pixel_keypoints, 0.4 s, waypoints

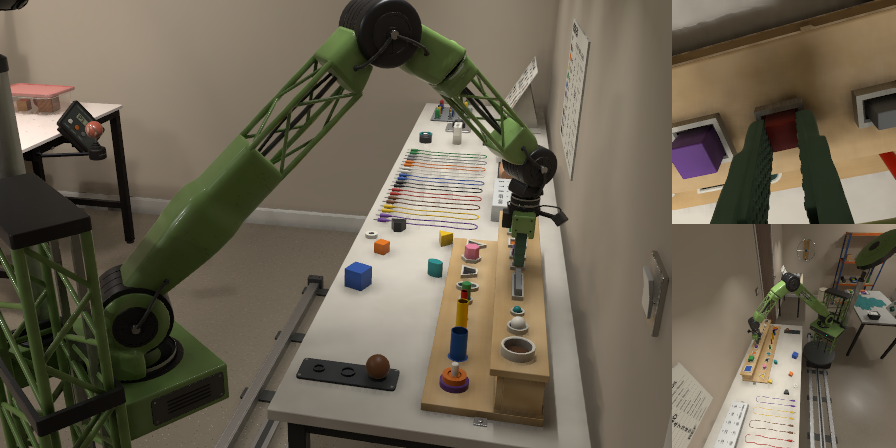R 415 92 1620, 0 92 38, -22 37 -90, 19. Base. Camera 826, 0 -92 -38

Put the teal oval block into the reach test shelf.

R685487500680552503680566497
